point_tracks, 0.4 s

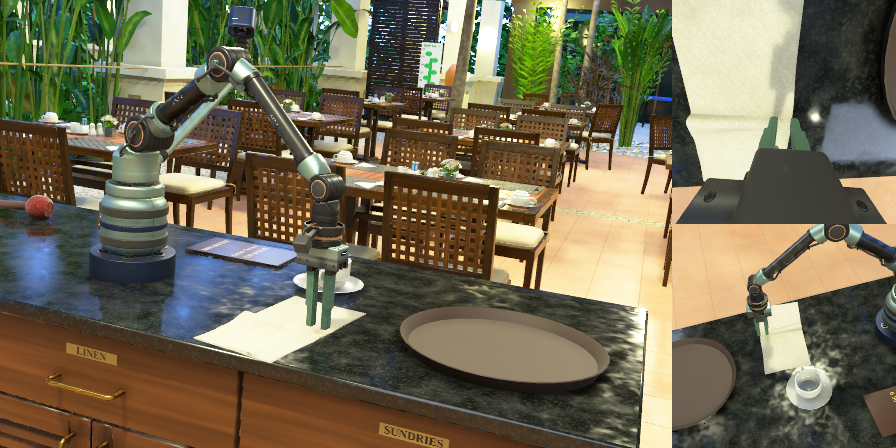R -30 167 1389, -7 98 20, 86 16 -48, 18. Camera 492, 8 -97 -21
0: (321.7, 252.4, 1.364)
1: (308.2, 317.0, 1.398)
2: (326.8, 321.7, 1.379)

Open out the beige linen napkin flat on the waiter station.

0: (324.7, 255.8, 1.363)
1: (310.6, 320.3, 1.397)
2: (329.3, 325.2, 1.379)
